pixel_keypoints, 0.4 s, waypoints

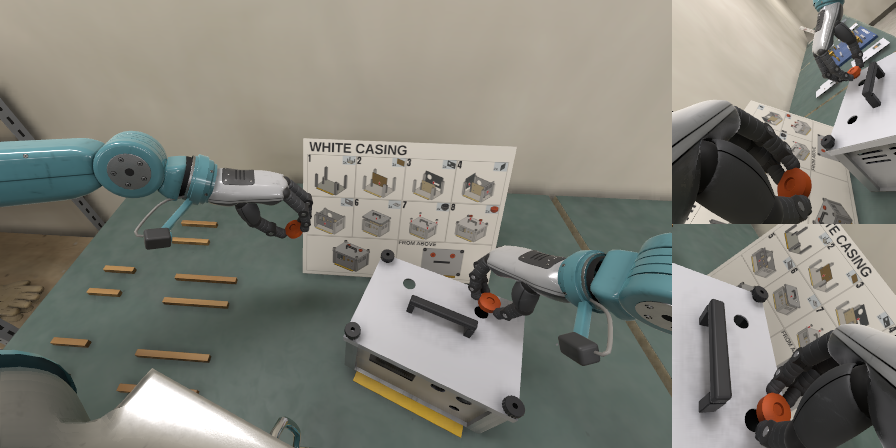R 235 117 455, 0 68 74, -40 -68 62, 22, tips 15 28 124, 24 65 126, 6 66 125. L -71 5 477, 36 56 74, -90 42 12, 21, tips 15 -29 124, 23 -66 125, 6 -64 125. Base. Head 23 47. Camera 1441, 0 -68 -73

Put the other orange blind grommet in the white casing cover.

R682557538654635541641612521t502517495i498490497m500492497 L411427500447508498462498502t503479493i498512496m500507497 B500500500
